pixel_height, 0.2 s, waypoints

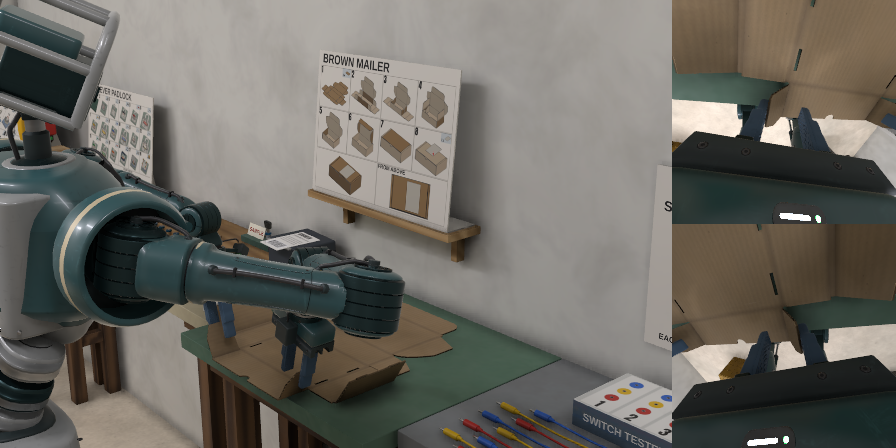R -83 722 1487, -16 97 21, 60 26 -76, 40. L -227 722 1669, 16 97 -20, 59 -26 -76, 43. Base. Camera 768, -1 30 95, 100 2 0

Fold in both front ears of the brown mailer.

R295372043500500500481 L222331043500500500480 B500500500
